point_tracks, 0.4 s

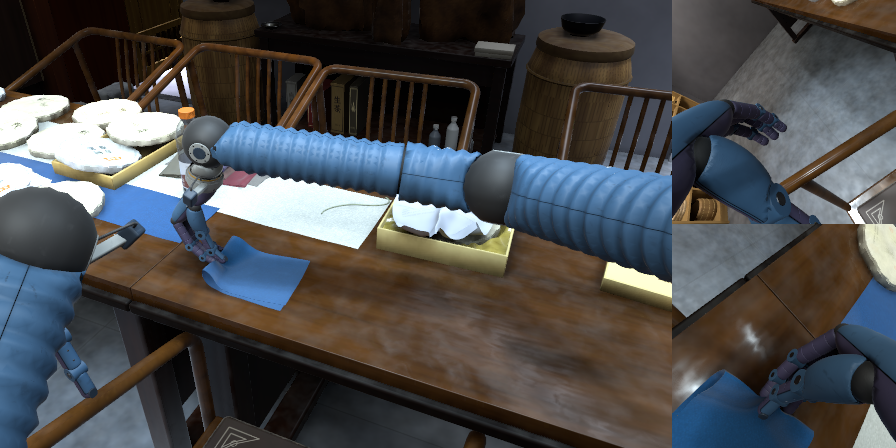R -231 63 1045, 35 85 40, -86 13 48, 0, tips 13 27 144, 22 40 142, 5 40 142, -11 42 138. L -327 160 609, 0 84 55, 92 22 -33, 116, tips 15 27 139, 23 -111 142, 6 -111 142, -11 -111 137. Camera 652, 0 -83 -55
0: (184.3, 201.3, 0.998)
1: (217.3, 255.5, 1.040)
2: (209.3, 256.6, 1.050)
3: (0.013, 0.027, 0.144)
4: (0.022, 0.040, 0.142)
5: (0.005, 0.040, 0.142)
6: (-0.011, 0.042, 0.138)
10: (3.1, 283.9, 0.543)
11: (86.4, 387.5, 0.587)
12: (-5.3, 349.9, 0.631)
13: (0.015, 0.027, 0.139)
14: (0.023, -0.111, 0.142)
15: (0.006, -0.111, 0.142)
16: (-0.011, -0.111, 0.137)

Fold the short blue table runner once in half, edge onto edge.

0: (184.0, 199.6, 0.996)
1: (231.0, 252.1, 1.022)
2: (195.9, 256.9, 1.064)
3: (0.015, -0.005, 0.141)
4: (0.024, 0.081, 0.142)
5: (0.006, 0.085, 0.142)
6: (-0.010, 0.081, 0.138)
10: (3.1, 284.0, 0.543)
11: (86.4, 387.5, 0.587)
12: (-5.3, 349.8, 0.632)
